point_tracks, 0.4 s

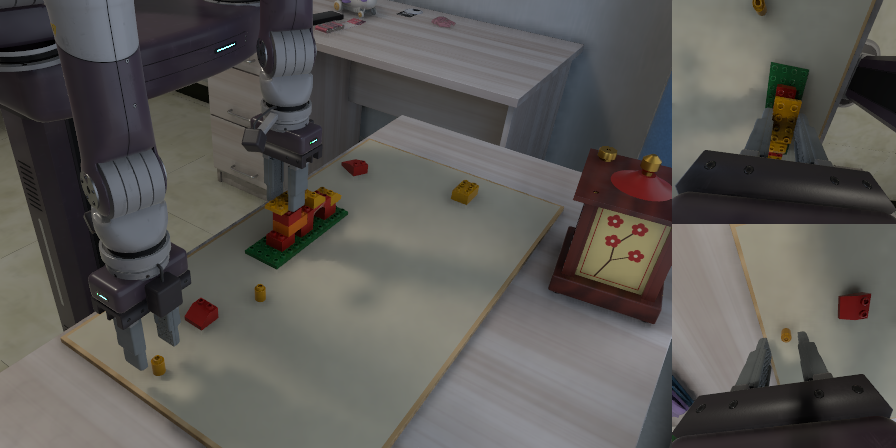R -214 140 705, -5 82 57, 57 -44 69, 37. L -76 -42 912, -5 82 57, -82 -36 45, 31. Base. Camera 583, 5 -82 -57
0: (137.7, 262.5, 0.636)
1: (131.4, 357.9, 0.685)
2: (170.0, 329.5, 0.724)
10: (285.1, 122.0, 0.844)
11: (271.6, 189.4, 0.923)
12: (298.0, 200.8, 0.901)
base: (0.000, 0.000, 0.000)

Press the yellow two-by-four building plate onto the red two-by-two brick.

0: (137.6, 262.4, 0.637)
1: (131.1, 357.8, 0.685)
2: (169.7, 329.4, 0.725)
10: (285.4, 123.9, 0.846)
11: (274.4, 192.1, 0.923)
12: (295.8, 201.4, 0.904)
